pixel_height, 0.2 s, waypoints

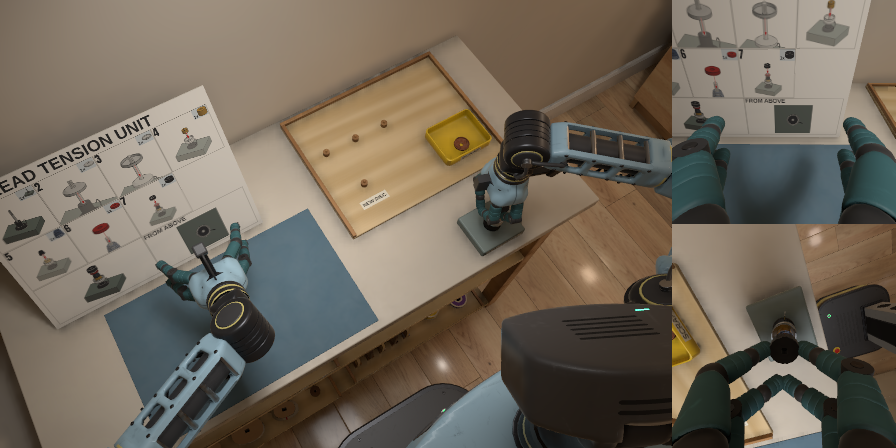R 279 964 475, 0 100 -1, 20 -1 -98, 21, tips 19 -18 130, 19 19 131, -19 4 126, -19 -7 127. L -219 911 360, -42 57 71, 86 0 51, 112, tips 19 66 131, 19 -66 131, -19 -66 131, -19 66 131. Base. Camera 1062, 0 91 42, 100 0 0

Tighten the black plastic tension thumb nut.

R491206099500509500485t500520491i500468484m500482489r500518489 L203255151
